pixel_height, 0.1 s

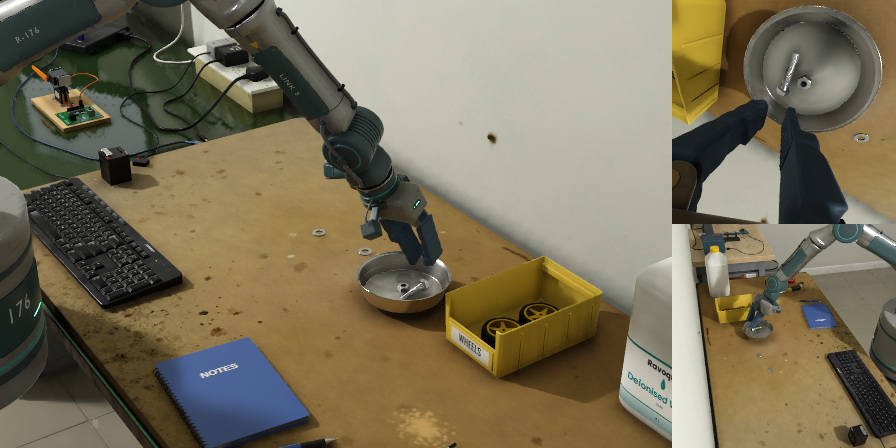R 125 905 1533, 42 89 19, -72 20 66, 22. Camera 975, 0 49 87, 100 0 0

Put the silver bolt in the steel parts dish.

R406233111500500500540
